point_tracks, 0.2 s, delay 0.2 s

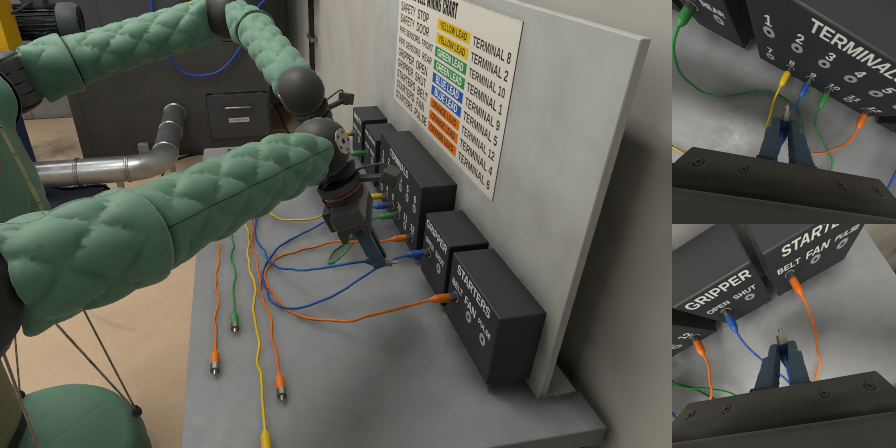R 68 54 852, 44 80 42, -10 50 -86, 13. L 14 -107 1108, 38 68 63, 45 46 -77, 13. Base. Camera 600, 0 -86 -51
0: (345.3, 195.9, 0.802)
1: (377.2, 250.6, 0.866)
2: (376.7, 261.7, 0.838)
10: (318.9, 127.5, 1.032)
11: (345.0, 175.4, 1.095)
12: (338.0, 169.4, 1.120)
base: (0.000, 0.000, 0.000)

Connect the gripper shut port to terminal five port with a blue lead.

0: (371.3, 201.7, 0.819)
1: (398.5, 252.7, 0.889)
2: (401.4, 259.3, 0.872)
10: (342.9, 140.4, 0.974)
11: (369.4, 191.5, 1.031)
12: (366.6, 187.0, 1.048)
